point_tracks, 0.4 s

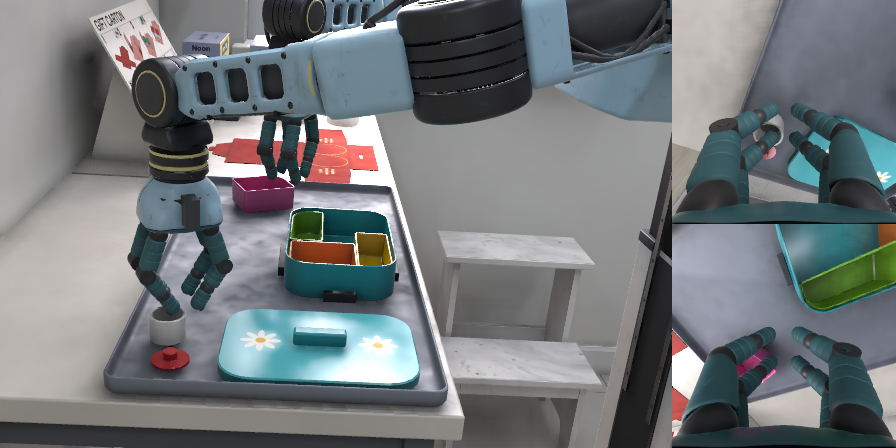R -69 -80 1114, -6 93 36, -36 32 -88, 16, tips 19 -16 131, 19 16 131, -19 16 131, -19 -15 131. L -169 74 827, -6 93 36, 89 -11 44, 12, tips 19 15 131, 19 -14 131, -19 -14 131, -19 14 131. Base. Camera 422, 6 -93 -36
0: (290.9, 86.3, 1.070)
1: (292.7, 165.1, 1.129)
2: (282.5, 171.3, 1.098)
3: (0.019, -0.016, 0.131)
4: (0.019, 0.016, 0.131)
5: (-0.019, 0.016, 0.131)
6: (-0.019, -0.015, 0.131)
10: (178.1, 186.3, 0.784)
11: (193.6, 289.2, 0.834)
12: (164.7, 293.6, 0.820)
13: (0.019, 0.015, 0.131)
14: (0.019, -0.014, 0.131)
15: (-0.019, -0.014, 0.131)
16: (-0.019, 0.014, 0.131)
base: (0.000, 0.000, 0.000)

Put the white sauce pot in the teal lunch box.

0: (282.5, 85.5, 1.092)
1: (281.1, 161.7, 1.154)
2: (278.1, 169.2, 1.121)
4: (0.019, 0.015, 0.131)
6: (-0.019, -0.016, 0.131)
10: (177.7, 191.5, 0.786)
11: (193.2, 293.7, 0.837)
12: (164.2, 298.3, 0.822)
